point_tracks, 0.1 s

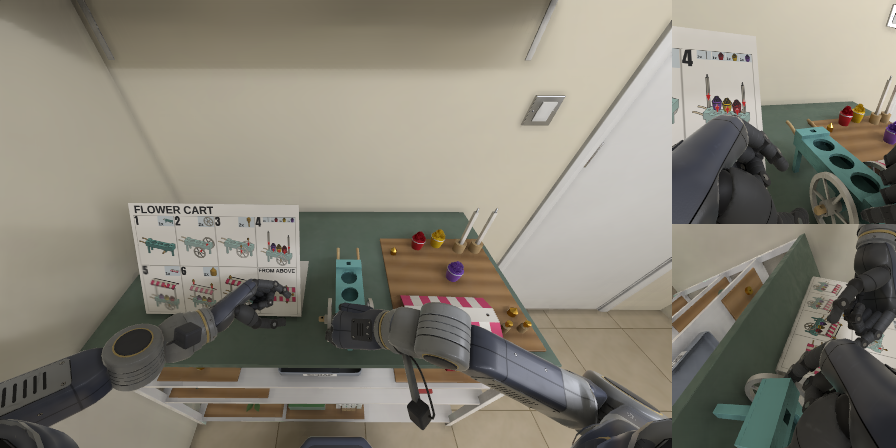R 29 233 507, -1 35 94, -100 -3 0, 45, tips 15 3 124, 16 82 126, 7 45 63, -10 43 56, -22 41 51. L -113 176 497, 77 41 50, -8 83 -55, 24, tips 15 -19 124, 15 -74 126, 7 -43 74, -10 -40 66, -21 -39 60. Base. Head 0 41. Camera 608, 0 -75 -66
0: (353.0, 336.9, 0.394)
1: (363.7, 331.6, 0.507)
2: (333.5, 330.6, 0.507)
3: (0.015, 0.003, 0.124)
4: (0.016, 0.082, 0.126)
5: (0.007, 0.045, 0.063)
6: (-0.010, 0.043, 0.056)
7: (-0.022, 0.041, 0.051)
10: (224.9, 291.6, 0.437)
11: (279.4, 317.3, 0.484)
12: (283.7, 295.8, 0.509)
13: (0.015, -0.019, 0.124)
14: (0.015, -0.074, 0.126)
15: (0.007, -0.043, 0.074)
16: (-0.010, -0.040, 0.066)
17: (-0.021, -0.039, 0.060)
base: (0.000, 0.000, 0.000)
head: (0.000, 0.721)

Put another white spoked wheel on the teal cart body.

0: (352.6, 340.4, 0.396)
1: (359.9, 332.6, 0.509)
2: (336.8, 331.9, 0.509)
3: (0.015, 0.025, 0.123)
4: (0.017, 0.060, 0.122)
7: (-0.021, 0.041, 0.051)
10: (224.9, 291.5, 0.437)
11: (279.4, 317.2, 0.485)
12: (283.7, 295.8, 0.509)
